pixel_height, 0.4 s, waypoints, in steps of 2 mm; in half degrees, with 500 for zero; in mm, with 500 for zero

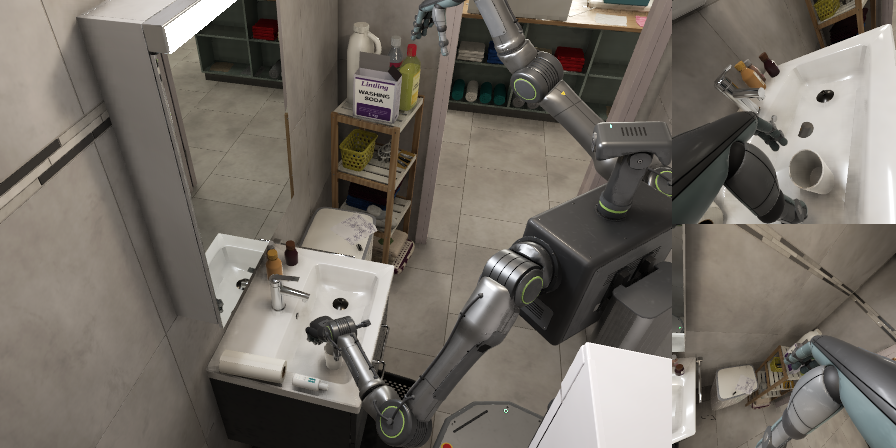R 268 585 1449, 0 100 0, -50 0 87, 114, tips 18 -13 147, 25 124 148, 5 125 149, -15 125 145, -33 123 122. L -33 1408 991, 1 100 0, 51 -1 -86, 88, tips 18 -3 148, 28 -109 149, 8 -109 149, -12 -48 79, -26 -47 71. Camera 1532, 0 66 75, 100 1 0

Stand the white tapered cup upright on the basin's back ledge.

R429041473500500500500 L333351035500500500501t500500500i500500500m500500500r500500500l500500500
